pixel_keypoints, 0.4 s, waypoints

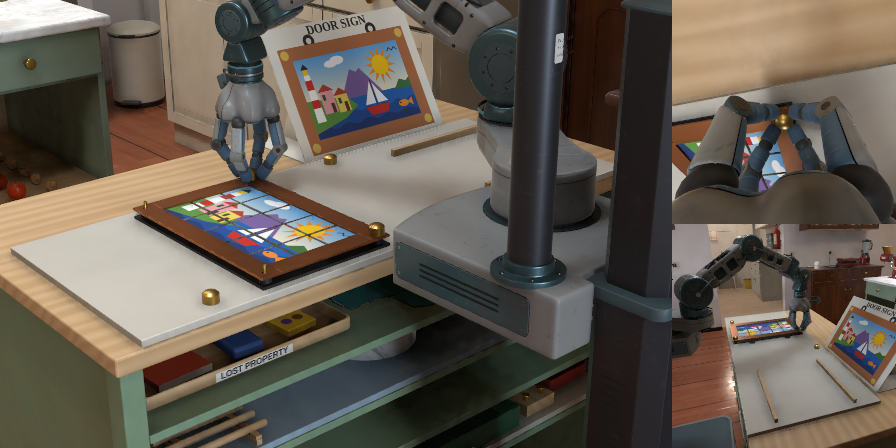R -148 -95 1918, 2 92 38, 96 9 -27, 22, tips 0 -21 156, 21 0 157, 0 20 157, -20 0 156. Base. Camera 1493, -2 -92 -38

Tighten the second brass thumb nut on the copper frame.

R411316499401419492427413508t500498500i502500500m500502500r498500500 B500500500
